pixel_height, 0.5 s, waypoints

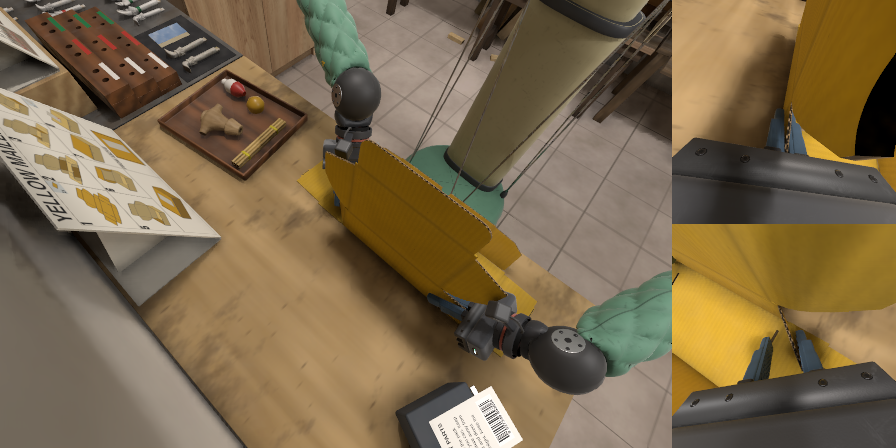R 53 572 354, -1 84 -54, -100 1 4, 34. L 216 582 151, -61 57 55, 67 0 74, 3. Base. Camera 612, 4 89 46, 100 -5 0

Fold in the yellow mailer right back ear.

R354202043514541497499 L435297029499499500497 B500500500
